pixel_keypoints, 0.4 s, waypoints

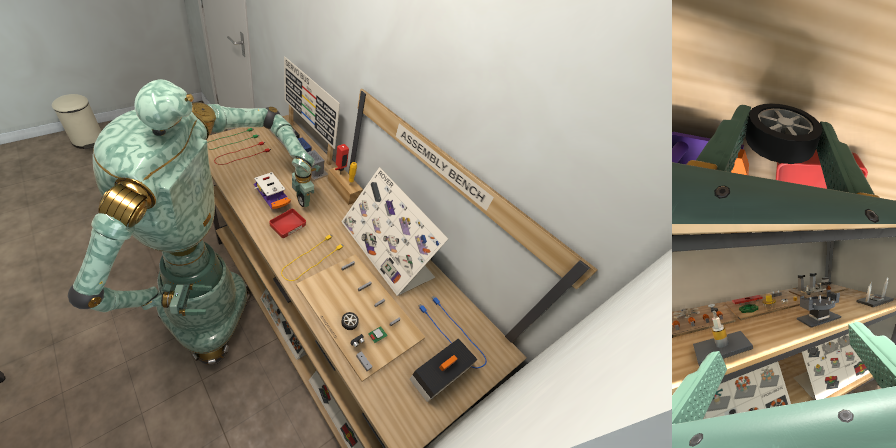R -511 298 1428, 98 7 16, 9 61 -79, 110. L -148 -110 1612, -8 67 74, 55 65 -52, 58. Base. Camera 2033, 9 -67 -74

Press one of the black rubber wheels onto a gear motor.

R338610499 L459408500462446502456434498 B500500500
